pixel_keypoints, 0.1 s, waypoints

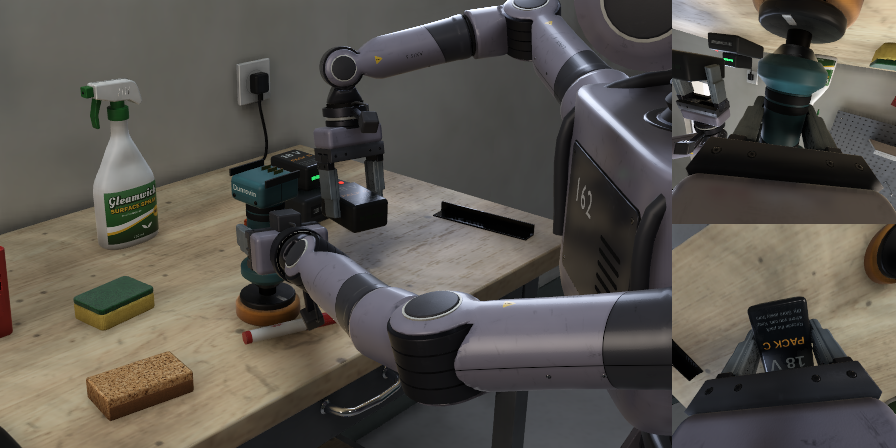R 29 -29 1449, 10 98 20, -85 19 -50, 68. L -97 12 1286, -36 -18 91, -93 13 -34, 52. Camera 616, 0 -93 -38

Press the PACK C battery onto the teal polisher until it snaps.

R507280467535401455483404476 L457540501406518502449508499
